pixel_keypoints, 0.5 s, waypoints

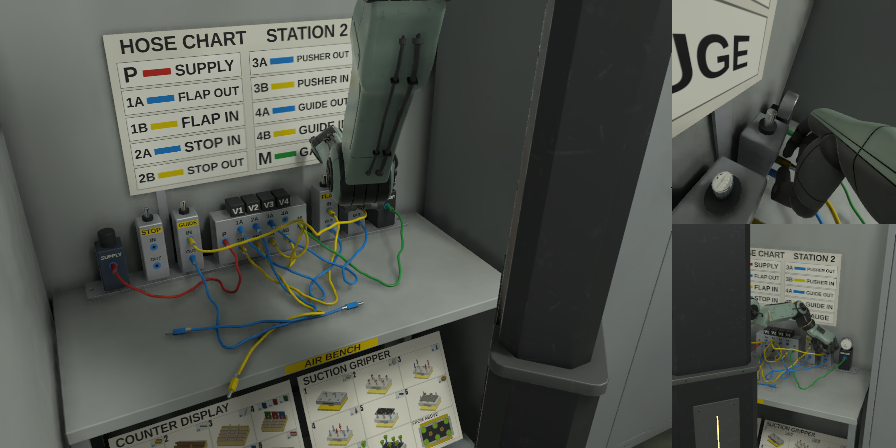R 61 -37 1478, -13 74 66, 90 -20 39, 8, tips 21 37 129, 24 75 131, 8 54 83, -13 48 76. Base. Camera 733, 0 -89 -46

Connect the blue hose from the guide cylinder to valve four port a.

R539393456524453459537450461t501499500i499501500m500499506r500501504 B500500500
